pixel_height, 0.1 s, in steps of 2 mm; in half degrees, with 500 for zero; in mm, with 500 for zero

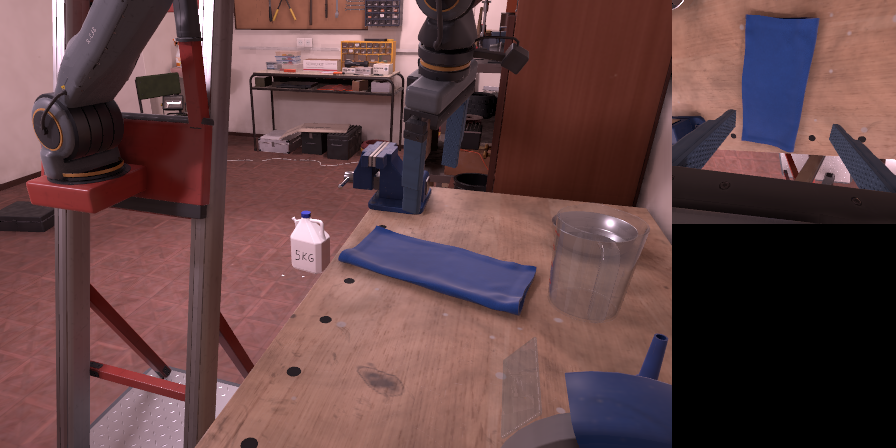R 143 229 685, 3 96 26, -55 24 -80, 128. Camera 1301, 0 40 92, 100 1 0

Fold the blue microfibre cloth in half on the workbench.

R423174540503496502500
